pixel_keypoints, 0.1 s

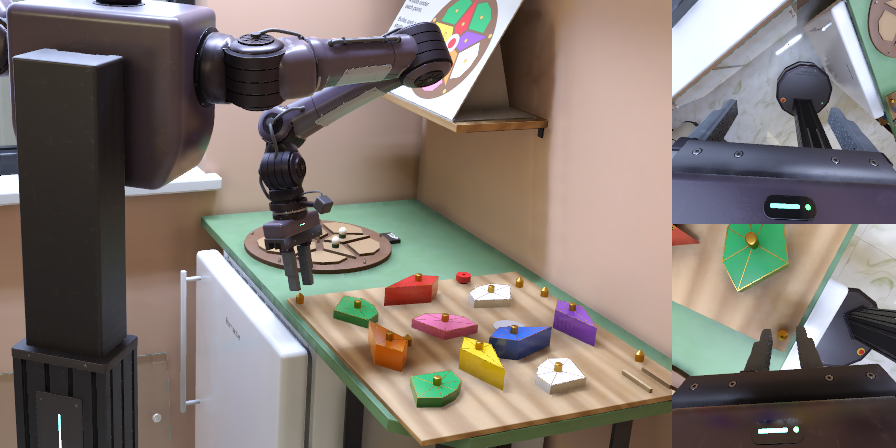R -64 104 1886, 15 97 18, -58 24 -78, 28. L -475 -336 1998, -5 95 32, 96 13 -24, 110. Base. Camera 755, 5 -95 -32

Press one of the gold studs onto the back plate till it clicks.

R453488501 L253148500 B500500500
